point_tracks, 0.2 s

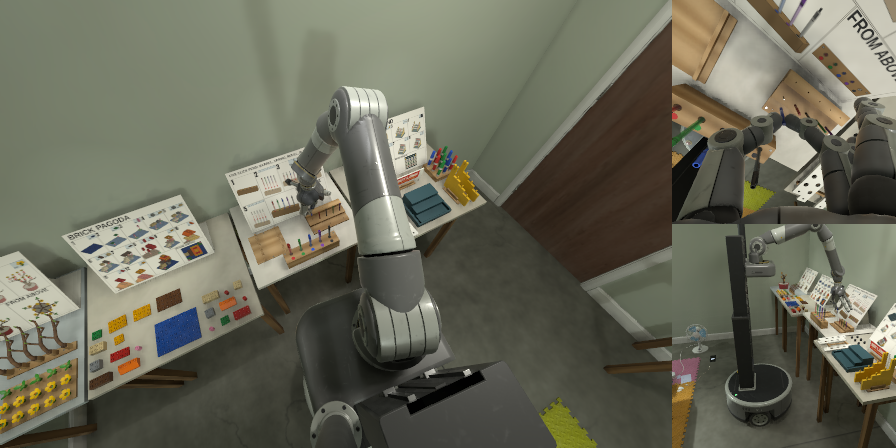R -109 -70 1131, -3 44 90, 47 -79 40, 1, tips 0 -14 175, 30 99 175, 0 10 178, -30 106 172. Base. Head -20 58. Camera 1849, 0 -53 -85
0: (308.3, 191.9, 1.023)
1: (308.8, 208.7, 1.126)
2: (311.3, 205.1, 1.135)
3: (0.000, -0.014, 0.175)
4: (0.030, 0.099, 0.175)
5: (0.000, 0.010, 0.178)
6: (-0.030, 0.106, 0.172)
base: (0.000, 0.000, 0.000)
head: (-0.347, 1.013)

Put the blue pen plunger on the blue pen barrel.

0: (307.3, 190.5, 0.998)
1: (308.3, 207.8, 1.102)
2: (310.7, 204.2, 1.110)
3: (0.000, -0.009, 0.174)
5: (0.000, 0.003, 0.175)
6: (-0.030, 0.107, 0.171)
